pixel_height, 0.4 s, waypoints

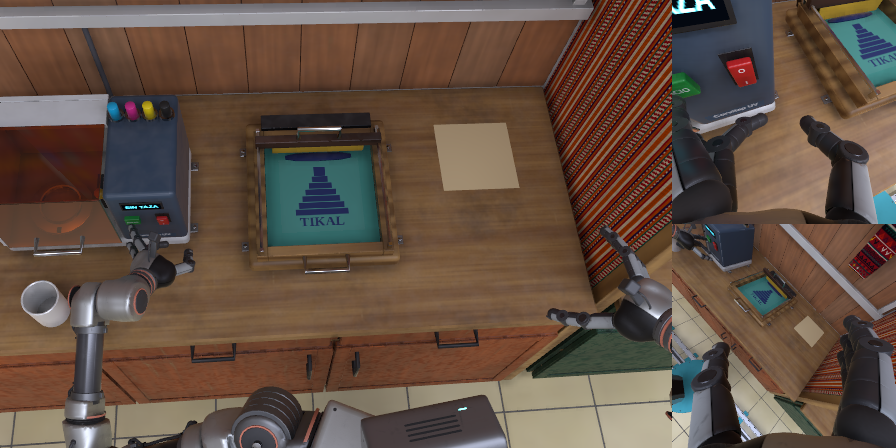R 453 990 381, -45 58 68, 58 -40 71, 126, tips 0 -75 145, 23 74 147, 0 74 147, -23 74 147. L -263 1425 592, 25 64 72, 94 0 -33, 37, tips 0 28 145, 23 -102 129, 0 -27 147, -23 -100 131. Base. Camera 1561, 6 90 42, 100 -6 0

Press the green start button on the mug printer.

R585277571 L172271154491501503523t500512500i500500500m500488500r500496497 B500501501
